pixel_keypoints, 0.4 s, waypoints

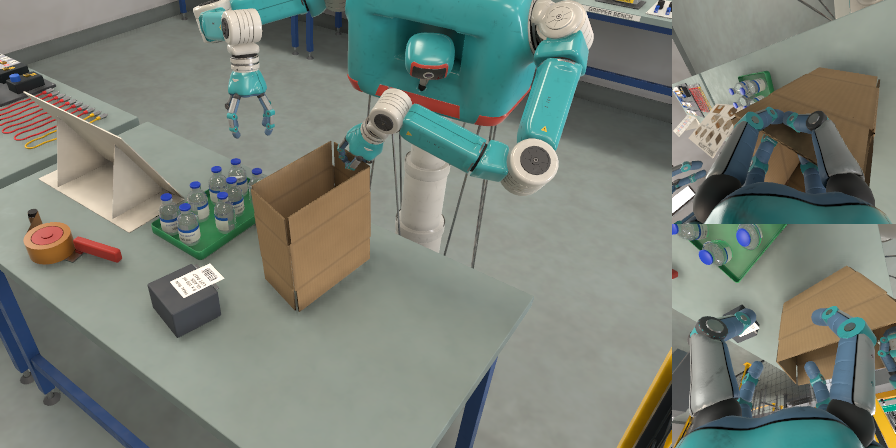R -188 -216 1306, 3 90 45, 83 22 -50, 80, tips 0 -47 123, 46 0 123, 0 46 123, -47 0 123. L 31 -147 1353, -37 36 86, 91 34 25, 0, tips 0 6 122, 8 0 123, 0 -8 123, -8 0 122. Base. Camera 969, 1 -79 -61

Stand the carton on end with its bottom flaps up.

R410273500397350501433359499t500500500i500500500m500500500r500500500 L534373507515413505509410507t501472476i460500455m501539457r536500461 B500500500
